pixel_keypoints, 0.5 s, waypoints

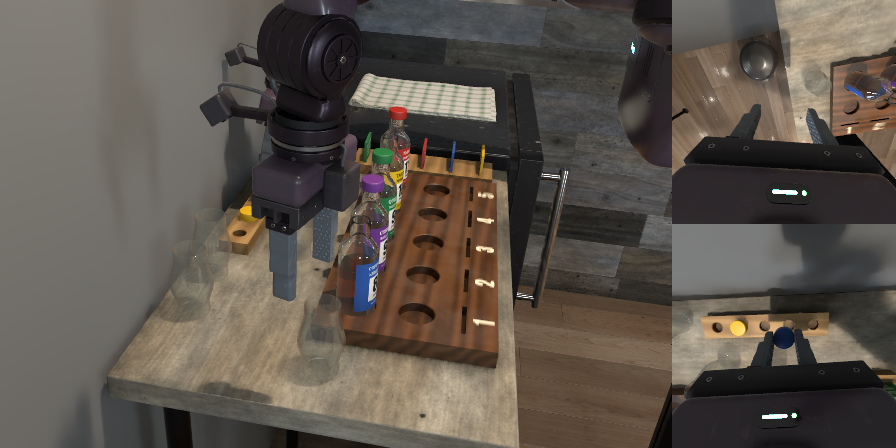R -110 -113 1138, -25 83 50, 15 -47 87, 29. L -30 40 658, -4 87 49, 45 -42 79, 66. Base. Camera 1414, 4 -87 -49

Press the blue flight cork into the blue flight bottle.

R458233403441352414441345394 L471388499
